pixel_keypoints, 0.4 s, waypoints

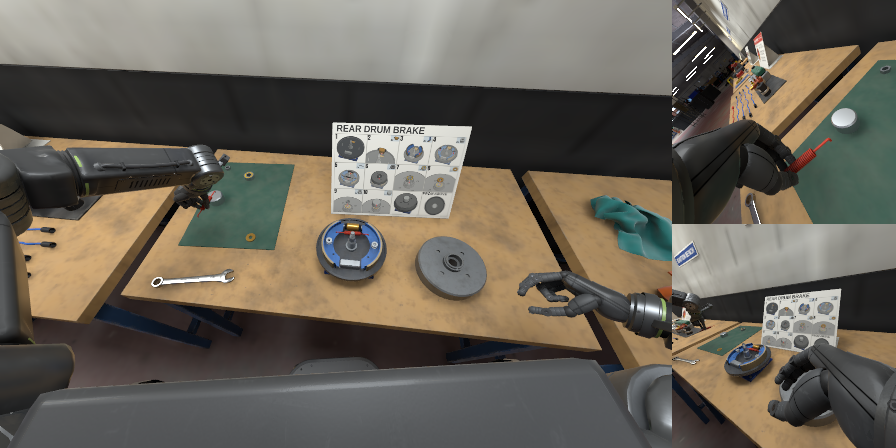R 361 142 417, -76 45 47, -12 -81 58, 19, tips 12 23 104, 20 55 105, 6 55 105, -8 33 56, -18 33 50. L -389 -56 652, -2 56 83, 98 18 -10, 7, tips 12 -28 105, 20 -47 106, 5 -47 105, -8 -35 47, -18 -35 43. Base. Head -3 54. Camera 643, 0 -58 -81

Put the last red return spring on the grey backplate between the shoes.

R778580500699630497684594504t500499500i500500500r500500500l500500500 L388428401408478419403473425t501488496i499505499m500505498r500501500l500500500 B500500500
